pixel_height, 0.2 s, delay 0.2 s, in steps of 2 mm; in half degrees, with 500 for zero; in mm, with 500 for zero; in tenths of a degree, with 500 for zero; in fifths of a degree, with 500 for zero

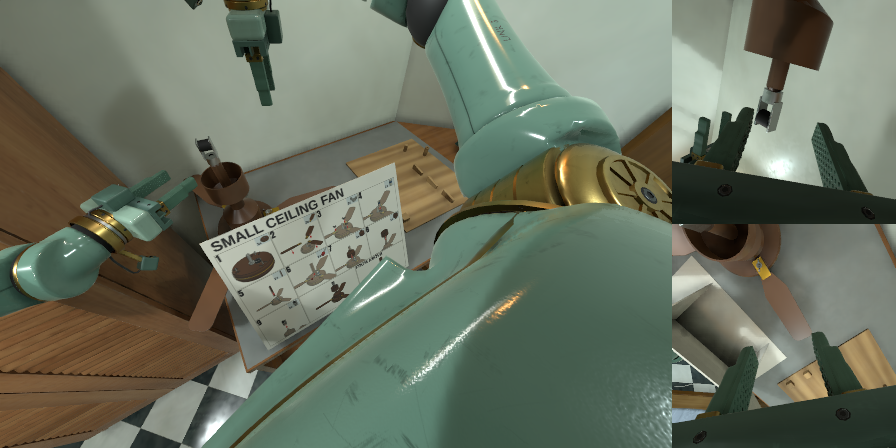R -134 204 465, 0 100 0, -8 0 100, 52. L -305 299 314, 33 13 94, -95 3 32, 56. Base. Head -46 54. Camera 1394, 0 81 58, 100 0 0

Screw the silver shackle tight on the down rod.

R267090595500500500500 L145176564502491494500 B500500500
